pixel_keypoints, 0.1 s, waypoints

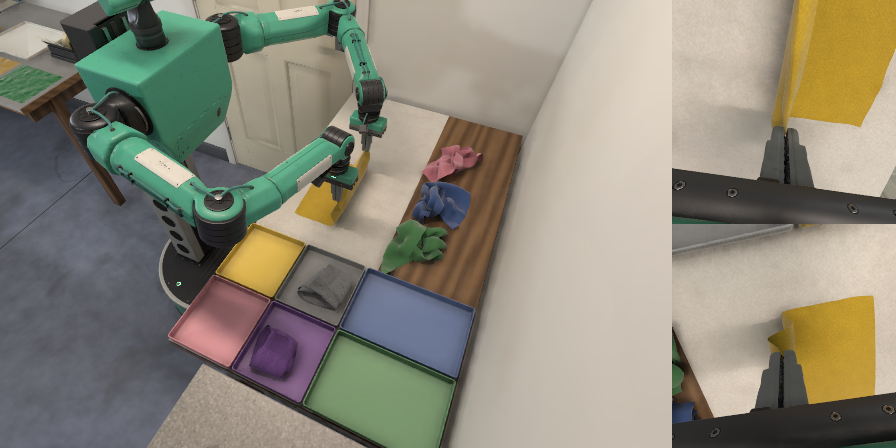R 4 -83 1186, 1 61 79, -91 -33 26, 2. L 102 -259 1333, 0 62 79, -91 -33 26, 2. Base. Camera 1013, 0 -61 -79

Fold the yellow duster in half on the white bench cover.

R503414493505458494501457492 L534339497527382498536385496 B500499500
